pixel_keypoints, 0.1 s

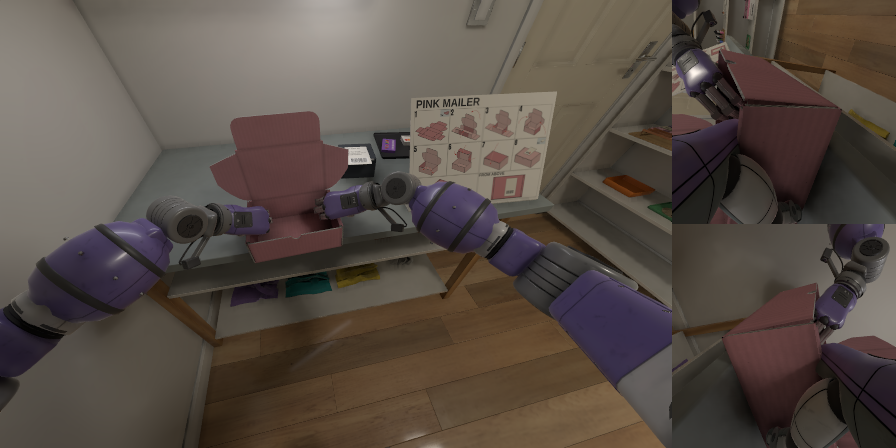R -14 -31 624, -28 6 96, -94 15 -29, 17, tips 16 32 124, 21 64 125, 4 63 125, -12 64 121. L -210 7 597, -22 3 98, -97 6 -22, 3, tips 16 -31 124, 22 -50 124, 4 -49 124, -12 -47 120. Base. Head -11 46. Camera 1231, 0 -70 -71

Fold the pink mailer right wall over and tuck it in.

R509483533499488525490491529t499498500i501500500m500501500r500501500 L415508515419508514425508511t503466484i498516491m501505496r501501500 B500500500
